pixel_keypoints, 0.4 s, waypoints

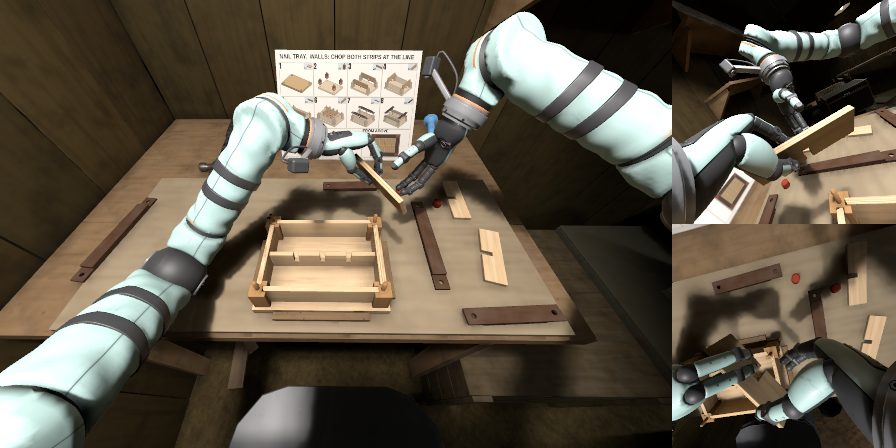R 113 -82 406, -79 61 5, 37 40 84, 60, tips 13 3 105, 20 75 105, 6 75 105. L 68 -90 434, 52 63 58, -79 61 4, 4, tips 12 -30 105, 21 -46 105, 4 -47 105. Base. Head 1 42. Camera 462, 0 -63 -77

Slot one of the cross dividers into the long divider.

R631345487580406484581437510t500499500i500501500m500501500 L498345500525437498533428499t502481492i497510496m500509495 B501500500 E500500
